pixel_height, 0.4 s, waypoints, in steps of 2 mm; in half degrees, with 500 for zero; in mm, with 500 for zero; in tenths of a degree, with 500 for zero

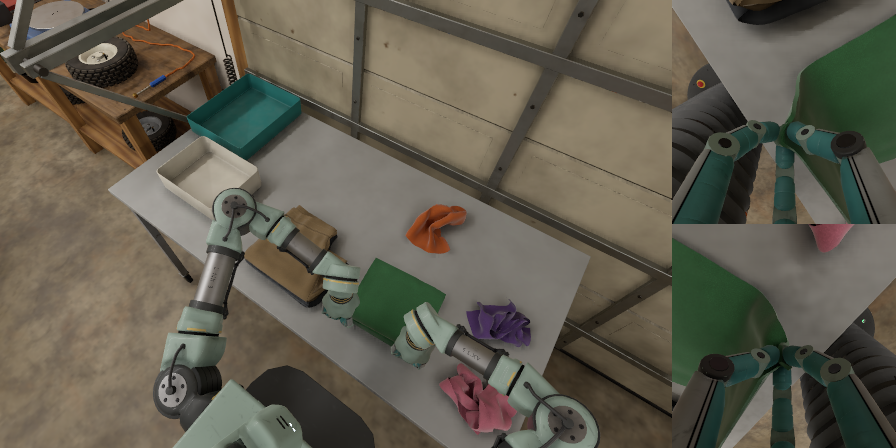R 185 1012 268, 0 100 0, -52 0 -85, 5, tips 0 -13 146, 7 2 148, -11 4 148. L 8 1012 376, 0 100 0, 52 0 85, 8, tips 0 12 147, 10 -7 147, -11 -5 146. Base. Camera 1959, 0 83 56, 100 0 0

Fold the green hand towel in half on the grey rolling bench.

R412346480500500500495t500508496i486494492m516493491 L343307480500500500492t500490495i487509492m512506493 B500500500
